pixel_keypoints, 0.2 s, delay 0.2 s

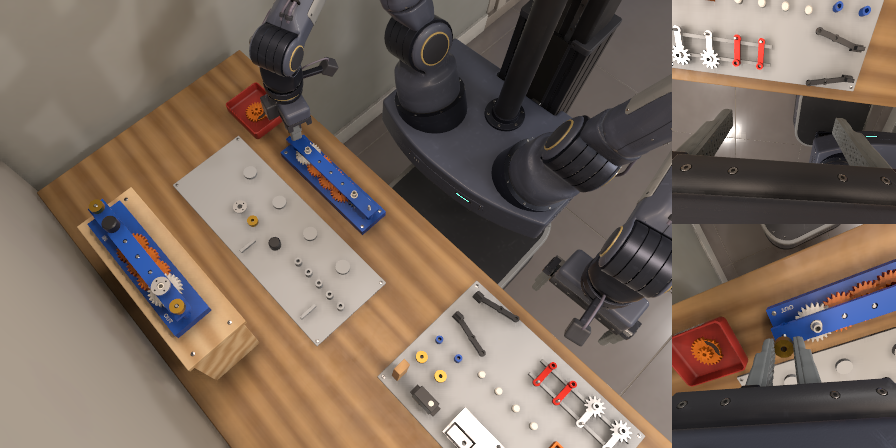R -86 -189 1077, 4 41 91, 45 81 -38, 20. L 359 130 823, 5 40 91, -70 -64 32, 110. Base. Camera 990, -4 -40 -91

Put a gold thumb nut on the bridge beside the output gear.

R448302503452349502459368504 L766591500699583500770671500 B500500500
